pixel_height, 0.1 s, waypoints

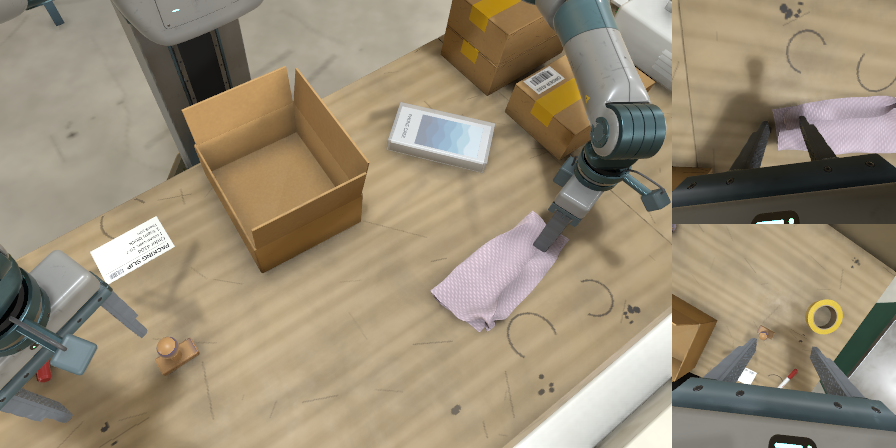R -267 568 136, 1 100 0, -57 1 -82, 100. L 369 794 422, -3 100 -4, -66 -5 -75, 56. Camera 809, -1 88 48, 100 1 0

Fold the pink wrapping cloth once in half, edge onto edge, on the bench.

R096366241500499501500 L550232010500500500501
